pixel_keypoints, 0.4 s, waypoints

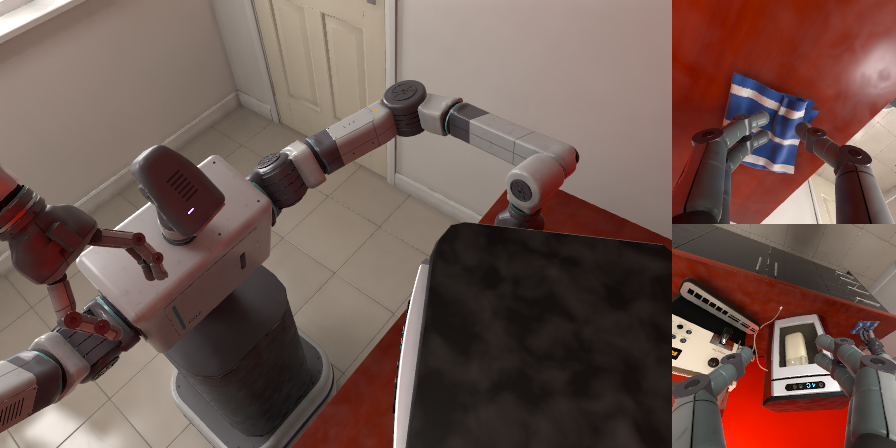R -253 93 603, 55 65 53, 36 -76 55, 69, tips 0 -44 146, 12 43 146, -12 43 147. L 379 67 1064, 9 62 78, -98 -6 16, 28, tips 0 21 146, 12 -24 146, -12 -24 146. Camera 1868, -9 -62 -78

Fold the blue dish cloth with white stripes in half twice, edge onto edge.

R214520500274661498318565502t500500500i500500500m500500500 L677510510652555512678563507t500500500i500500500m500499500
